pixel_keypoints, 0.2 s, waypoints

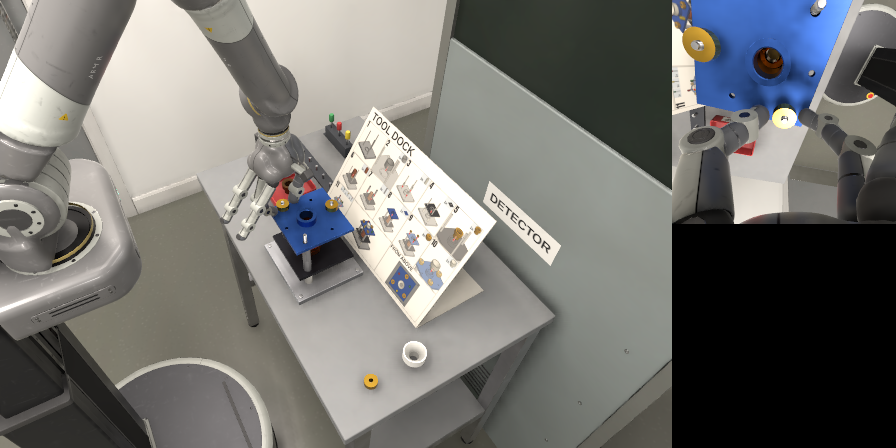R -116 -49 1099, 1 66 75, -75 50 -43, 34, tips 0 -30 176, 30 125 157, 0 27 178, -30 125 157. Base. Camera 1792, -1 -66 -75

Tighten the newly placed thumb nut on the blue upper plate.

R441403500454458498438472502t500505500i500500500m500496500r500500500 B500500500
